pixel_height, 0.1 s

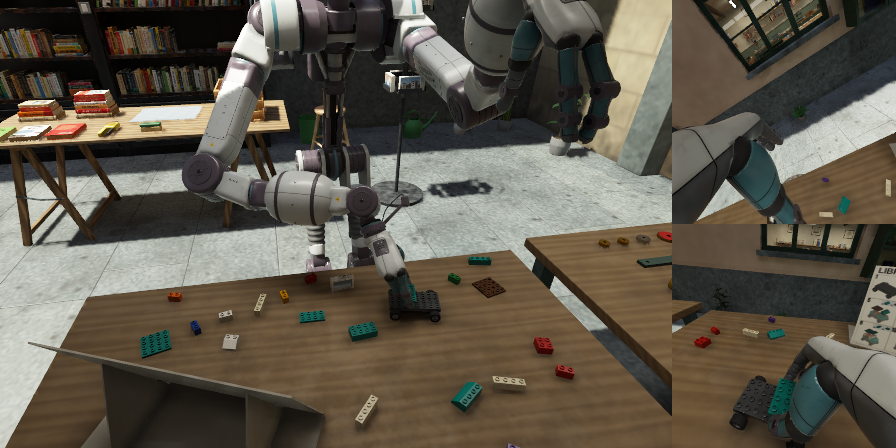R 177 665 768, 44 90 -3, -6 0 -100, 36, tips 22 19 153, 22 96 155, 8 56 79. L 277 152 546, 0 100 0, -27 0 96, 119, tips 21 14 152, 30 -130 154, 6 -130 154. Base. Camera 723, 0 52 86, 100 1 0

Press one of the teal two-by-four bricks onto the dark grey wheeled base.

R407290061500500500485t502535492i505466492m500499501 L536112571 B500500500
